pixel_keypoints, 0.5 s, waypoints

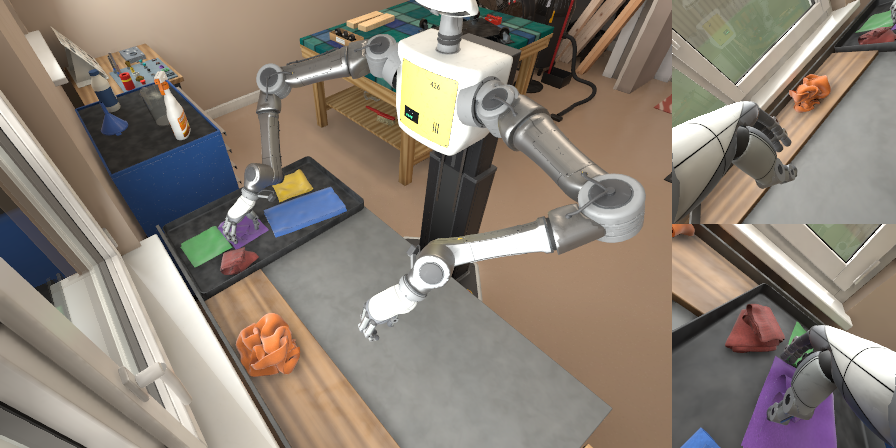R -329 33 1426, 6 69 72, -80 47 -38, 78, tips 11 6 135, 25 99 136, 7 102 135, -11 101 132. L 111 246 952, 7 69 72, 96 -25 15, 30, tips 15 -28 135, 24 -74 136, 6 -74 135, -11 -74 132. Base. Camera 1061, -7 -69 -72

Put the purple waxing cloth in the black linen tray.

R402481504420508502399524505t500498499i500499499m500495500r500497500 L545607500553644500534653500t500500500r500501500
